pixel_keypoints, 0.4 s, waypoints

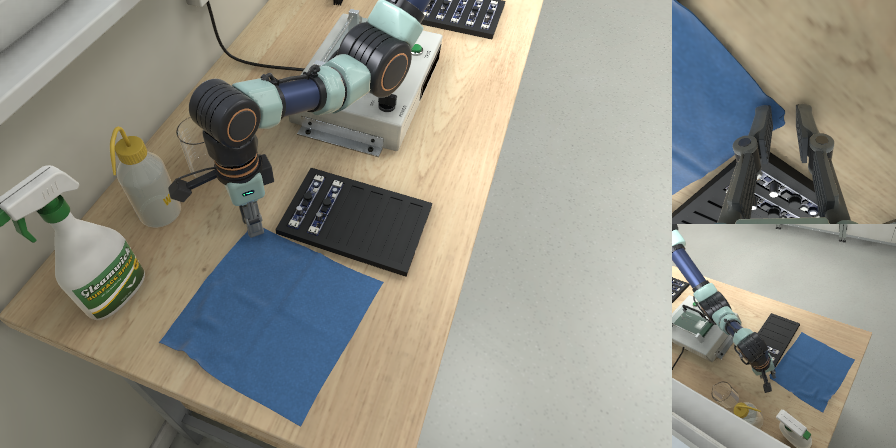R -142 -4 853, 2 61 79, -41 -72 57, 21. Base. Camera 703, -1 -59 -81

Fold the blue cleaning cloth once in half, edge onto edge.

R406428496420509502415492492 B500500500
